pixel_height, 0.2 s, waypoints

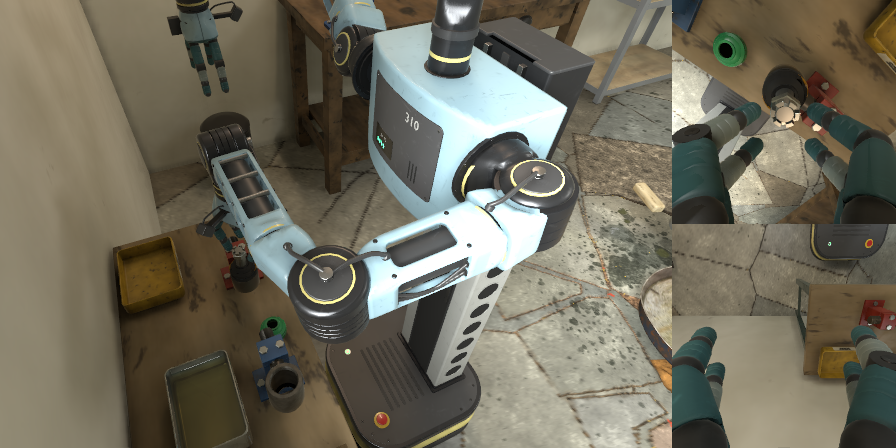R -271 444 867, 0 100 0, 41 0 -91, 112, tips 19 -66 131, 19 66 131, -19 66 131, -19 -66 131. L -172 622 540, 0 100 0, -87 0 49, 38, tips 19 27 131, 19 -27 131, -19 -28 131, -19 28 131. Base. Camera 778, 0 72 69, 100 0 0

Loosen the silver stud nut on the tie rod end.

R208073334500500500500 L248246156500562500499t500501500i500500500m500500500r500500500
